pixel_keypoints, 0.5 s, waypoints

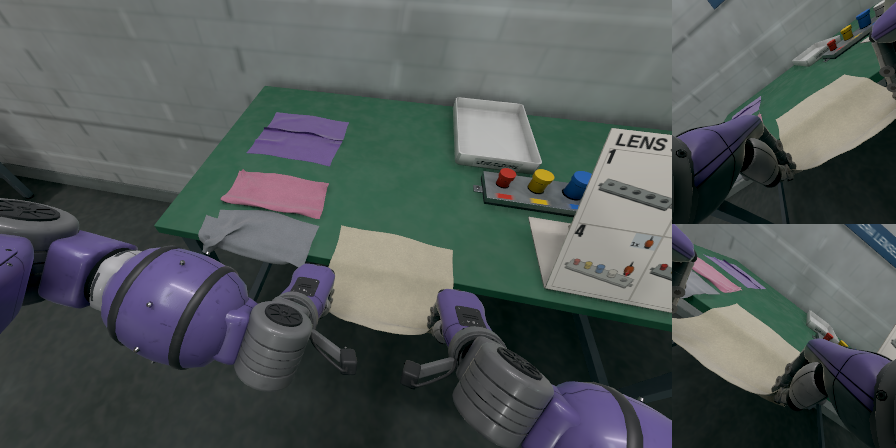R 173 174 518, 3 52 86, 20 -84 50, 0, tips 17 42 124, 25 48 125, 6 46 125, -11 43 56. L -24 142 542, 3 51 86, -20 84 -50, 0, tips 15 -40 125, 24 -47 125, 6 -48 126, -10 -43 56. Base. Head 12 50. Camera 541, 0 -64 -77

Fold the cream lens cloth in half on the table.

R633561462608615466608593472t505542472i490478488m497479485r500500500 L485527454488586460491565465t506456472i492520488m497522484r500500500 B500500500
